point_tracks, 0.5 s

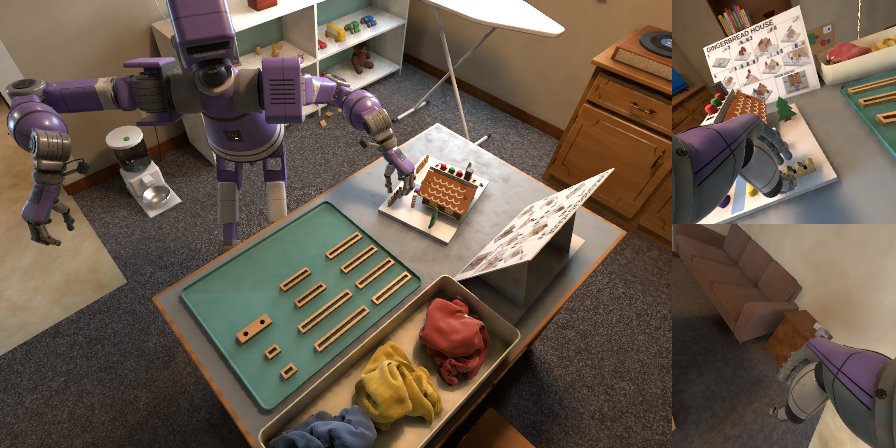R -690 23 1060, 1 65 76, -41 69 -59, 34, tips 15 22 125, 24 71 126, 6 71 125, -10 40 66. L 189 -103 1331, -8 81 59, -86 -35 36, 22, tips 15 -28 124, 24 -65 125, 7 -65 126, -10 -40 66. Base. Camera 1816, -1 -65 -76
0: (34.5, 199.1, 0.969)
1: (69.0, 224.9, 1.076)
2: (52.0, 239.9, 1.044)
3: (0.015, 0.022, 0.125)
4: (0.024, 0.071, 0.126)
5: (0.006, 0.071, 0.125)
6: (-0.010, 0.040, 0.066)
10: (401.6, 156.3, 1.260)
11: (388.9, 188.3, 1.338)
12: (401.0, 192.6, 1.323)
13: (0.015, -0.028, 0.124)
14: (0.024, -0.065, 0.125)
15: (0.007, -0.065, 0.126)
16: (-0.010, -0.040, 0.066)
base: (0.000, 0.000, 0.000)

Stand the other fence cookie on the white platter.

0: (34.6, 199.1, 0.969)
1: (69.1, 224.9, 1.076)
2: (52.1, 240.0, 1.044)
10: (406.0, 126.9, 1.251)
11: (391.3, 160.3, 1.331)
12: (406.9, 165.4, 1.312)
13: (0.015, -0.021, 0.124)
14: (0.024, -0.072, 0.125)
15: (0.007, -0.073, 0.126)
